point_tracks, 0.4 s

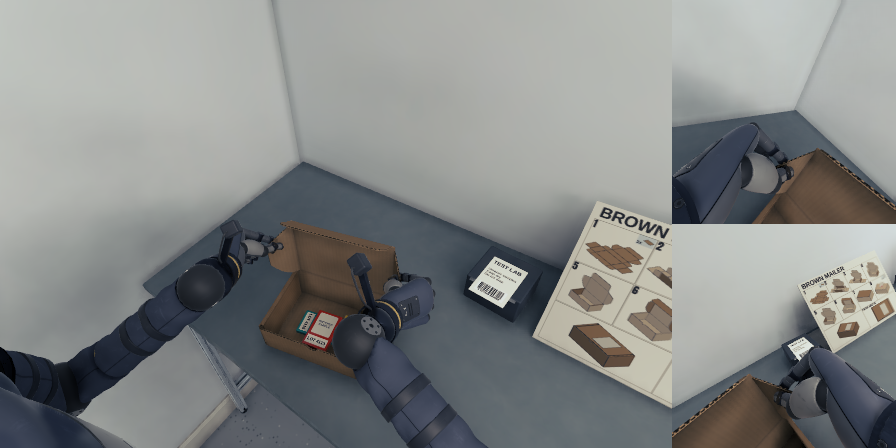R 117 100 769, -8 -15 99, 98 -17 5, 0, tips 15 39 124, 17 50 125, 6 44 66, -10 40 59, -21 39 53. L -123 42 859, 73 6 68, 55 55 -63, 0, tips 15 -41 124, 16 -52 126, 6 -44 67, -9 -40 59, -21 -40 54. Base. Camera 1655, -9 -71 -69
0: (416.5, 298.9, 0.651)
1: (393.5, 278.5, 0.768)
2: (404.2, 276.6, 0.769)
3: (0.015, 0.039, 0.124)
4: (0.017, 0.050, 0.125)
5: (0.006, 0.044, 0.066)
6: (-0.010, 0.040, 0.059)
7: (-0.021, 0.039, 0.053)
10: (221.3, 241.8, 0.777)
11: (277.2, 246.3, 0.853)
12: (272.7, 240.6, 0.865)
13: (0.015, -0.041, 0.124)
14: (0.016, -0.052, 0.126)
15: (0.006, -0.044, 0.067)
16: (-0.009, -0.040, 0.059)
17: (-0.021, -0.040, 0.054)
base: (0.000, 0.000, 0.000)

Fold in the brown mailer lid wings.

0: (386.1, 296.4, 0.659)
1: (377.6, 274.8, 0.778)
2: (388.5, 274.5, 0.776)
3: (0.021, 0.077, 0.102)
4: (0.025, 0.014, 0.101)
5: (0.006, 0.045, 0.062)
6: (-0.011, 0.042, 0.057)
7: (-0.021, 0.041, 0.052)
10: (237.9, 252.4, 0.755)
11: (289.7, 250.3, 0.842)
12: (283.5, 245.4, 0.853)
13: (0.020, -0.076, 0.103)
14: (0.024, -0.015, 0.102)
15: (0.006, -0.044, 0.064)
16: (-0.010, -0.042, 0.057)
17: (-0.021, -0.041, 0.052)
